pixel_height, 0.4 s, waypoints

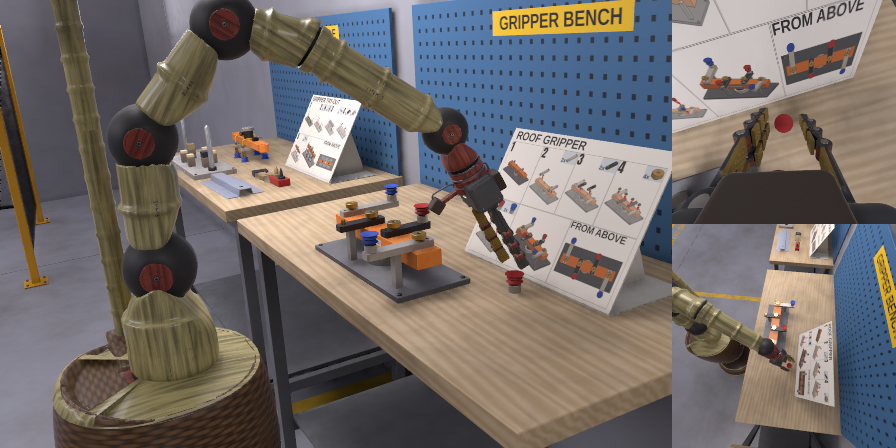R 299 441 1178, 44 89 8, 17 0 -99, 49. Base. Camera 521, -2 29 96, 100 8 0

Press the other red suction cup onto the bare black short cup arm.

R511253077 B500500500
